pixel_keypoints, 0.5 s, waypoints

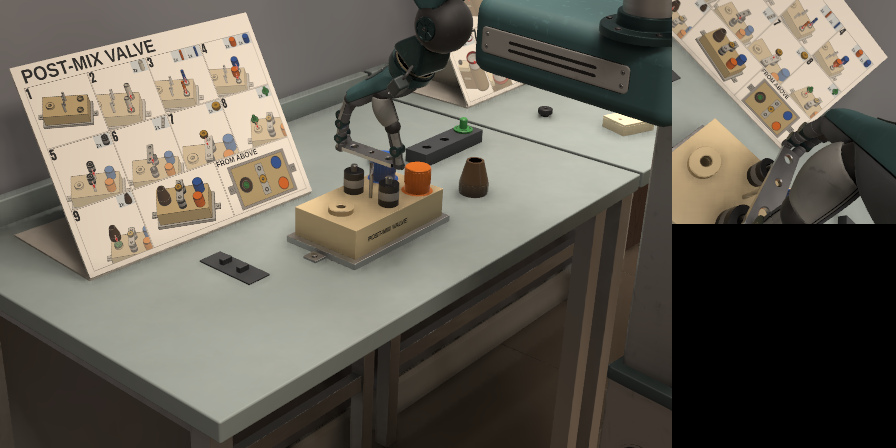R 50 -105 1609, 2 88 47, -75 -30 60, 90, tips 16 -5 124, 21 100 125, 4 100 126. Base. Camera 731, 1 -90 -43

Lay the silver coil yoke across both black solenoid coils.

R533284503559414507509388501t501512502i500491501m500496500
